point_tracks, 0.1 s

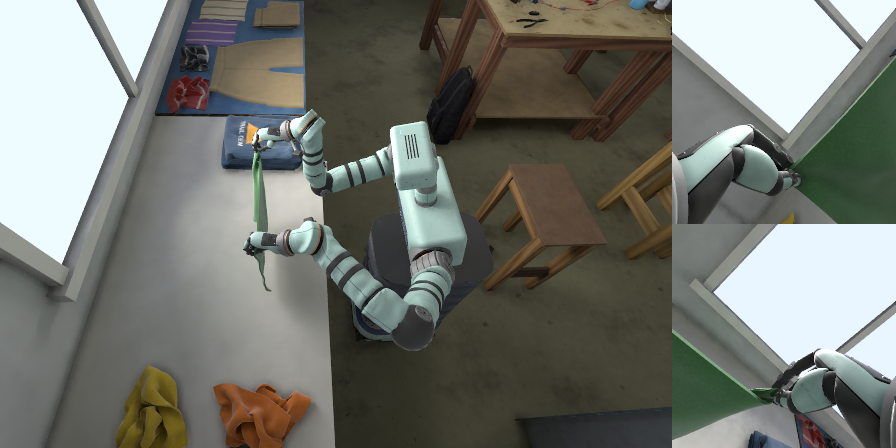R -245 -238 1084, -47 42 77, -87 -35 -34, 0, tips 11 38 103, 19 48 104, 3 39 103. L -218 69 894, -48 43 77, 87 33 36, 0, tips 14 -29 105, 19 -42 105, 3 -39 105. Base. Camera 1932, 6 -53 -85
0: (271.1, 125.0, 0.991)
1: (261.8, 150.4, 1.087)
2: (255.9, 147.7, 1.081)
3: (0.011, 0.038, 0.103)
4: (0.019, 0.048, 0.104)
5: (0.003, 0.039, 0.103)
10: (267.3, 230.3, 0.802)
11: (256.3, 250.2, 0.897)
12: (249.1, 247.9, 0.890)
13: (0.014, -0.029, 0.105)
14: (0.019, -0.042, 0.105)
15: (0.003, -0.039, 0.105)
base: (0.000, 0.000, 0.000)

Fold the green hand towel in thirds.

0: (271.1, 124.9, 0.991)
1: (261.8, 150.3, 1.087)
2: (255.9, 147.6, 1.080)
3: (0.018, 0.068, 0.083)
4: (0.016, 0.028, 0.094)
5: (0.004, 0.033, 0.099)
10: (267.4, 230.3, 0.801)
11: (256.3, 250.2, 0.897)
12: (249.1, 247.9, 0.890)
13: (0.018, -0.067, 0.084)
14: (0.013, -0.016, 0.089)
15: (0.005, -0.029, 0.098)
